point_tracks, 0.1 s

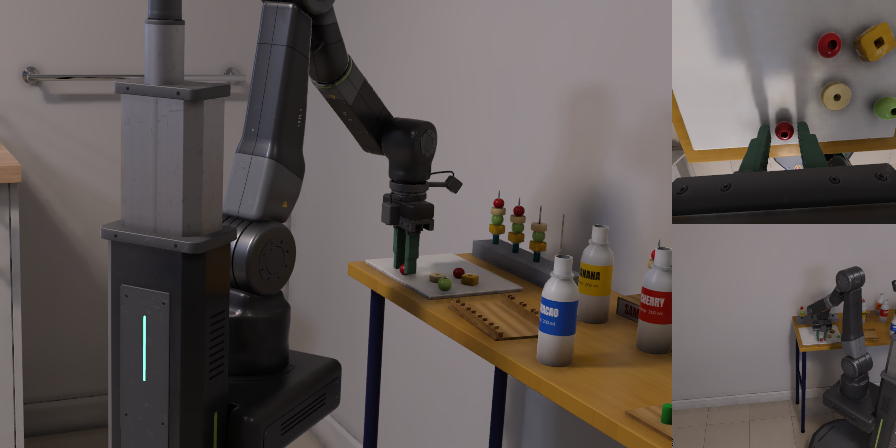R 123 72 1986, -4 97 22, 42 21 -88, 30. Base. Camera 1352, 4 -97 -22
0: (407.4, 197.8, 1.960)
1: (397.5, 260.1, 2.008)
2: (410.6, 266.9, 1.964)
base: (0.000, 0.000, 0.000)

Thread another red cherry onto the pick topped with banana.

0: (407.6, 199.4, 1.961)
1: (397.7, 261.6, 2.009)
2: (410.8, 268.5, 1.965)
